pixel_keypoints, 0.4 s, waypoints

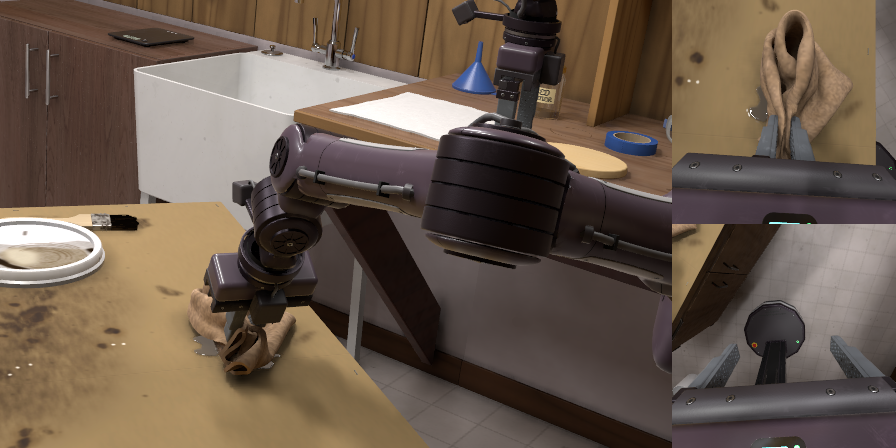R 221 -108 1324, -11 93 34, 38 -28 88, 110. L -108 122 1213, -28 63 72, 92 -4 39, 13. Camera 1492, 11 -93 -34

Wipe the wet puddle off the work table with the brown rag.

R690230500661387500686356500 L432578499418669498397671501
